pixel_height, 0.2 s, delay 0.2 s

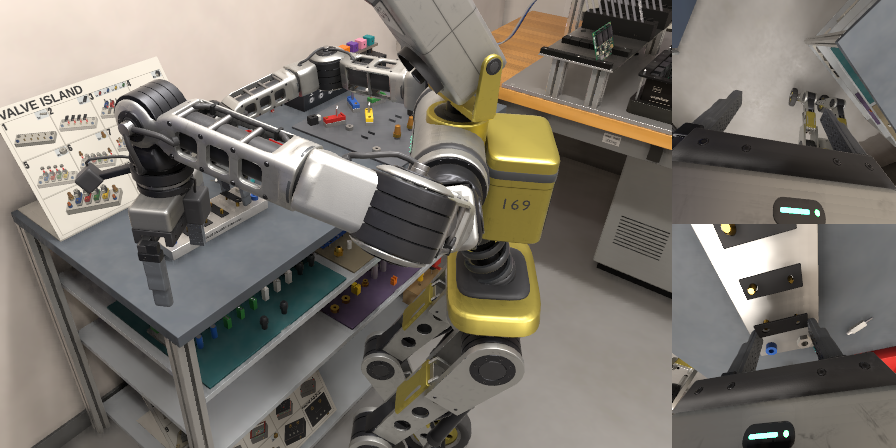R -228 760 1170, 8 99 14, -75 -3 66, 63. L -194 489 587, 0 100 0, 15 0 99, 110. Base. Camera 805, 0 59 81, 100 -1 0

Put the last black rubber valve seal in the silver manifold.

R235194042500500500494 L180263317 B500500500
